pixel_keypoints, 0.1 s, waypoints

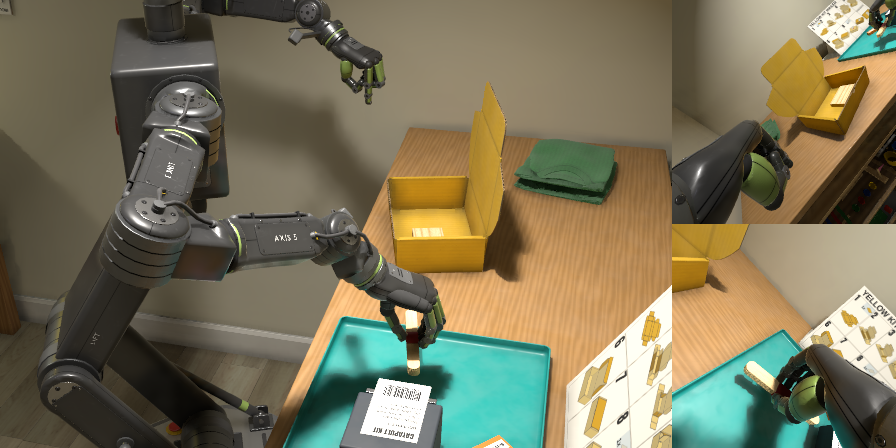R 118 167 1318, 11 85 51, 99 -13 0, 14, tips 16 31 124, 21 61 126, 4 60 124, -12 58 122, -27 58 109. L 70 -273 1871, 23 90 36, -80 -3 60, 0, tips 21 -44 81, 18 -48 125, 6 -43 74, -10 -40 67, -22 -38 60. Base. Camera 1732, -2 -86 -50

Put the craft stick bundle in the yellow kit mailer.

R575518528578614527591611527t500515495i499490497m500497499r500497499l500502500 L518232500527312500535312500t500500500i500499501m500500500r500500500l500500500 B500500500
